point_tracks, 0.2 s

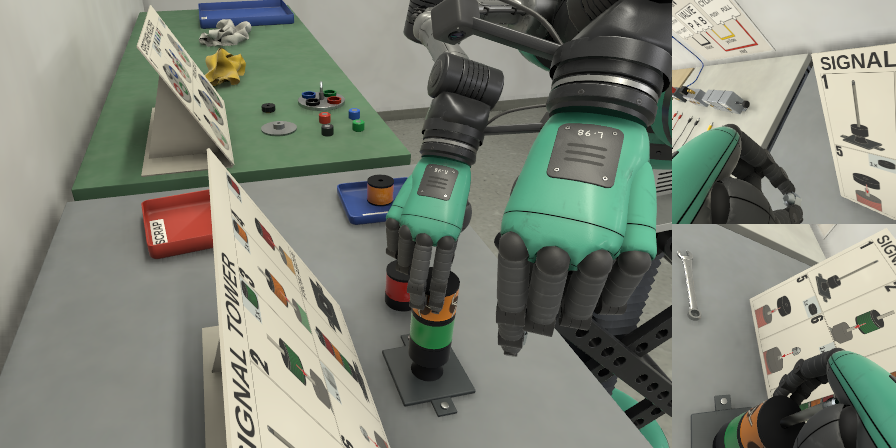R 111 67 611, 1 85 53, -41 49 -77, 44, tips 15 16 125, 24 75 126, 6 76 125, -9 40 65, -21 39 59. L 119 66 358, 0 85 52, 43 -47 77, 1, tips 15 -36 124, 17 -59 126, 6 -45 63, -10 -43 56, -22 -42 51. Base. Camera 518, -1 -85 -53
0: (446.1, 188.5, 0.547)
1: (442.7, 267.5, 0.636)
2: (427.1, 300.8, 0.586)
3: (0.015, 0.016, 0.125)
4: (0.024, 0.075, 0.126)
5: (0.006, 0.076, 0.125)
6: (-0.009, 0.040, 0.065)
7: (-0.021, 0.039, 0.059)
10: (556.7, 156.1, 0.296)
11: (520.8, 314.8, 0.367)
12: (515.1, 334.8, 0.350)
13: (0.015, -0.036, 0.124)
14: (0.017, -0.059, 0.126)
15: (0.006, -0.045, 0.063)
16: (-0.010, -0.043, 0.056)
17: (-0.022, -0.042, 0.051)
base: (0.000, 0.000, 0.000)

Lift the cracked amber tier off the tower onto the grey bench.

0: (446.2, 186.5, 0.546)
1: (441.0, 269.8, 0.628)
2: (429.3, 294.8, 0.591)
3: (0.016, 0.031, 0.122)
4: (0.023, 0.069, 0.124)
5: (0.006, 0.070, 0.124)
6: (-0.009, 0.040, 0.063)
7: (-0.021, 0.039, 0.056)
10: (556.8, 155.9, 0.296)
11: (520.7, 315.2, 0.366)
12: (515.3, 334.0, 0.351)
13: (0.016, -0.046, 0.121)
14: (0.018, -0.049, 0.122)
16: (-0.011, -0.042, 0.056)
17: (-0.021, -0.041, 0.051)
